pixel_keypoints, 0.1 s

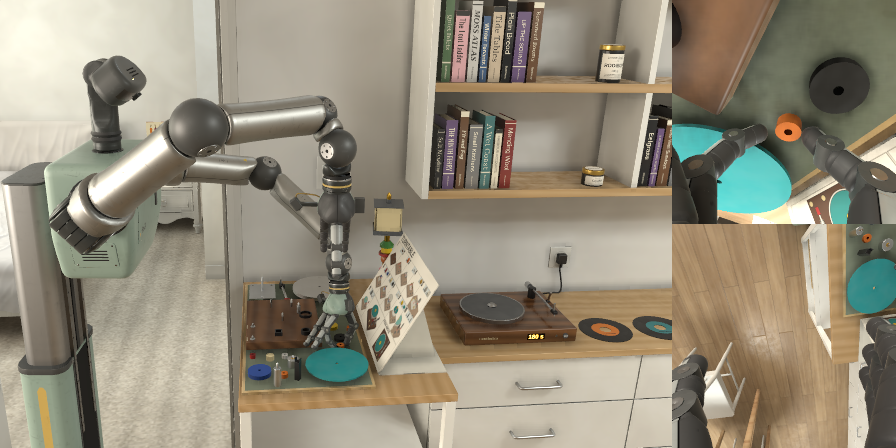R -1 71 1370, -2 95 32, -3 -32 95, 126, tips 0 -75 145, 23 74 147, 0 74 147, -23 74 147. L 12 342 1890, 2 100 9, 82 -7 57, 28, tips 0 24 145, 23 -100 132, 0 -22 147, -23 -103 129. Base. Camera 954, 2 -95 -32

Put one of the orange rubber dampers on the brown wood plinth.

R500467500 L502614501511672502495677499t500501500i500496496m500499500r500500501 B500500500
